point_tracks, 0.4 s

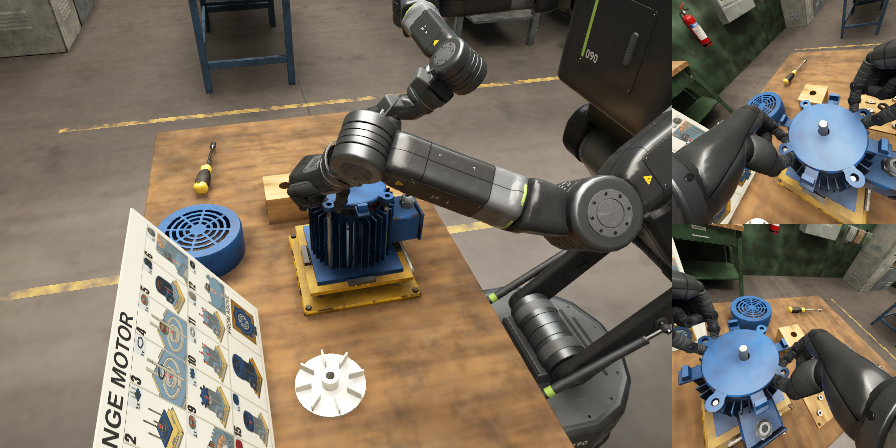R 63 -110 912, -20 91 37, -84 -35 42, 5, tips 16 33 124, 15 61 125, 7 45 62, -10 43 56, -22 41 51. L -11 -36 826, 18 55 82, 84 35 -42, 6, tips 15 -31 124, 16 -59 126, 6 -45 63, -10 -43 56, -22 -42 51. Base. Camera 702, -1 -77 -64
0: (385.3, 96.3, 0.868)
1: (375.8, 164.5, 0.907)
2: (363.7, 160.4, 0.917)
3: (0.016, 0.033, 0.124)
4: (0.015, 0.061, 0.125)
5: (0.007, 0.045, 0.062)
6: (-0.010, 0.043, 0.056)
7: (-0.022, 0.041, 0.051)
10: (312.6, 153.1, 0.728)
11: (334.8, 204.0, 0.821)
12: (321.7, 198.7, 0.832)
13: (0.015, -0.031, 0.124)
14: (0.016, -0.059, 0.126)
15: (0.006, -0.045, 0.063)
16: (-0.010, -0.043, 0.056)
17: (-0.022, -0.042, 0.051)
base: (0.000, 0.000, 0.000)

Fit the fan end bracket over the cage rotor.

0: (385.0, 98.3, 0.870)
1: (374.9, 165.8, 0.911)
2: (365.3, 162.6, 0.919)
3: (0.017, 0.049, 0.119)
4: (0.018, 0.046, 0.120)
7: (-0.021, 0.041, 0.051)
10: (311.6, 155.7, 0.730)
11: (332.9, 205.6, 0.824)
12: (322.8, 201.6, 0.832)
13: (0.016, -0.048, 0.119)
14: (0.019, -0.042, 0.119)
17: (-0.021, -0.042, 0.051)
